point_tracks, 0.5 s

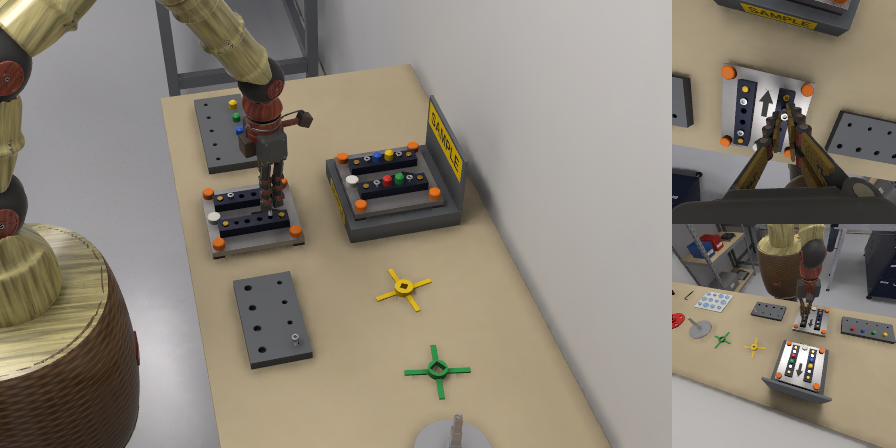R -130 -51 1789, 0 72 69, 47 61 -63, 10. Base. Camera 1298, 0 -72 -69
0: (264.9, 148.8, 1.706)
1: (265.0, 192.1, 1.799)
2: (271.5, 201.1, 1.780)
base: (0.000, 0.000, 0.000)

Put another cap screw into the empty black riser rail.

0: (265.2, 154.8, 1.716)
1: (266.3, 199.0, 1.806)
2: (270.6, 205.1, 1.793)
